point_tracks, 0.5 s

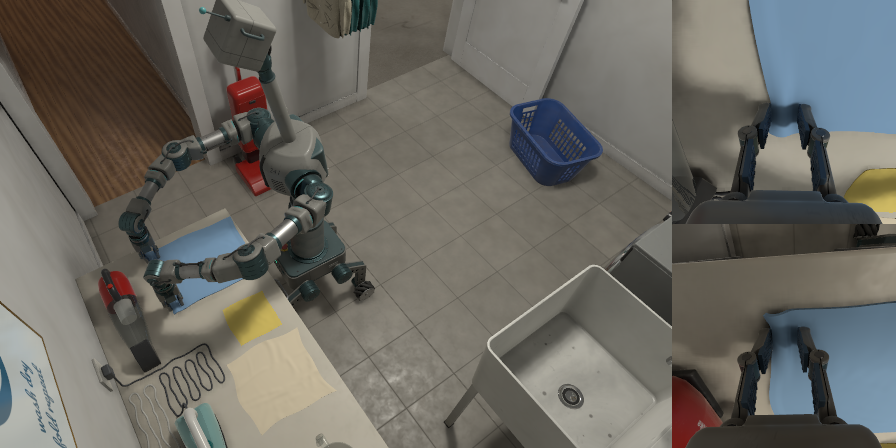R -706 126 1823, 1 60 80, 84 -43 32, 30. L -576 287 1701, -1 60 80, 84 -42 33, 31. Base. Camera 2310, 0 -60 -80
0: (140.0, 237.9, 1.726)
1: (144.2, 258.9, 1.815)
2: (156.9, 252.9, 1.831)
10: (164.4, 286.6, 1.605)
11: (180.5, 299.8, 1.709)
12: (166.9, 306.7, 1.693)
base: (0.000, 0.000, 0.000)

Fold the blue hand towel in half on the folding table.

0: (143.6, 236.7, 1.732)
1: (150.4, 256.2, 1.824)
2: (157.3, 253.0, 1.833)
10: (168.2, 285.3, 1.611)
11: (180.8, 300.2, 1.711)
12: (173.8, 303.7, 1.703)
